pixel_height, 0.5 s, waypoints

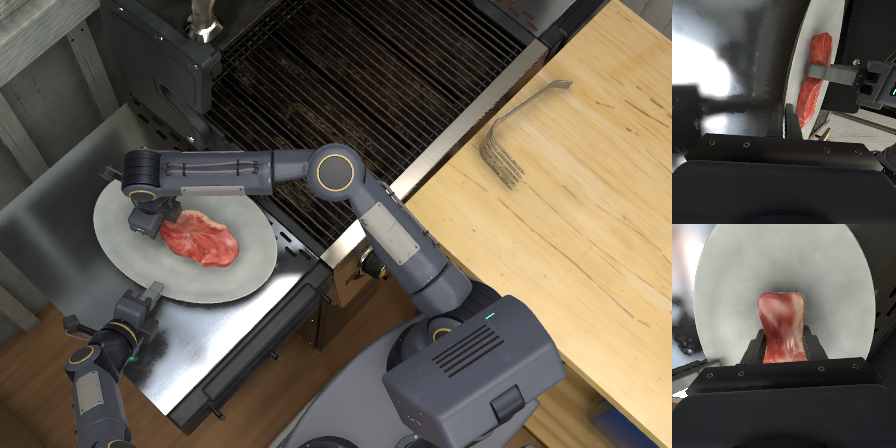R -251 1574 566, 1 100 -1, 38 1 92, 48. L -255 1578 435, 33 54 77, 21 -84 50, 3. Camera 1605, 4 94 34, 100 -5 0

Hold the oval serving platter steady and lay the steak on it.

R160222023500500501497 L154290026500500500497
